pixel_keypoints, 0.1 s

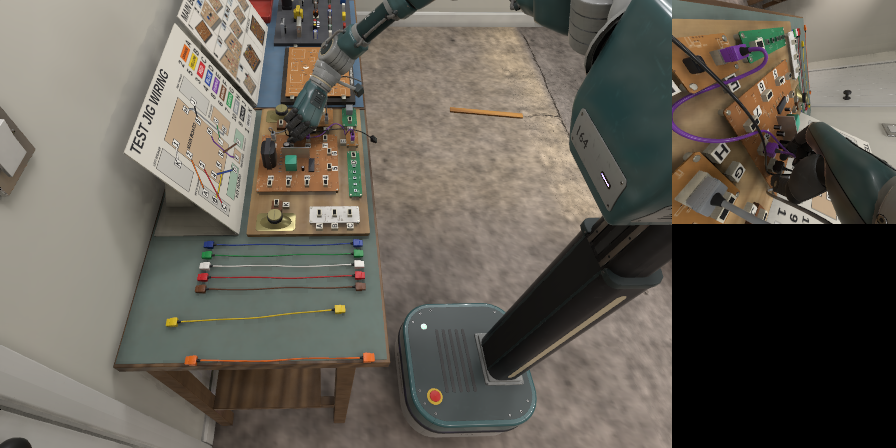R -116 -236 1046, -68 43 59, 2 82 -57, 12, tips 15 28 124, 16 66 125, 6 43 74, -10 40 66, -21 39 59. Base. Camera 1550, 1 -57 -82

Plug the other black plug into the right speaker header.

R485322500455360497455368502t500500500i500500500m500500500r500500500l500500500 B500500500
